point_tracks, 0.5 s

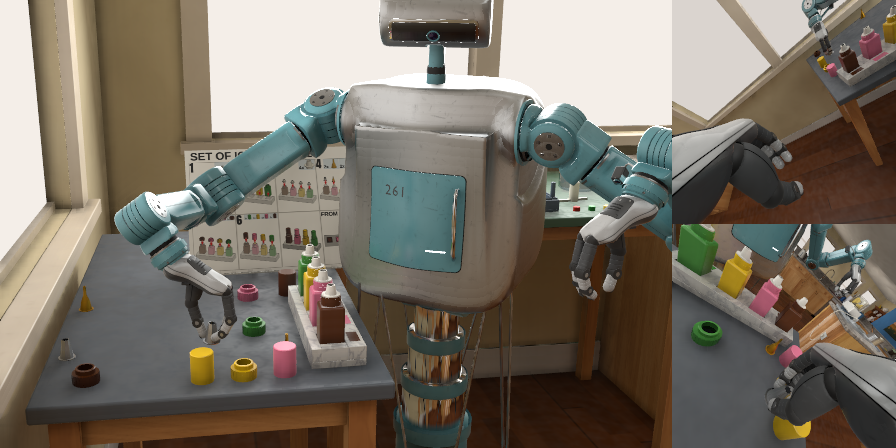R -212 181 1316, -1 97 26, 98 6 -17, 11, tips 15 34 124, 21 62 125, 4 58 125. L 389 92 1153, -1 96 27, 87 -13 48, 31, tips 15 -24 124, 21 -70 125, 4 -70 125. Base. Camera 588, 1 -96 -26
0: (207.6, 262.5, 1.284)
1: (201.2, 329.2, 1.318)
2: (218.6, 330.7, 1.313)
3: (0.015, 0.034, 0.124)
4: (0.021, 0.062, 0.125)
5: (0.004, 0.058, 0.125)
10: (604.8, 206.2, 1.121)
11: (608.7, 281.9, 1.165)
12: (584.6, 287.5, 1.141)
13: (0.015, -0.024, 0.124)
14: (0.021, -0.070, 0.125)
15: (0.004, -0.070, 0.125)
base: (0.000, 0.000, 0.000)

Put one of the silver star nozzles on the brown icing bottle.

0: (260.9, 220.7, 1.280)
1: (256.4, 289.0, 1.313)
2: (267.9, 289.8, 1.310)
3: (0.016, 0.045, 0.121)
4: (0.020, 0.053, 0.122)
5: (0.004, 0.055, 0.123)
10: (604.9, 206.5, 1.121)
11: (609.0, 282.1, 1.165)
12: (584.6, 287.8, 1.141)
13: (0.015, -0.025, 0.124)
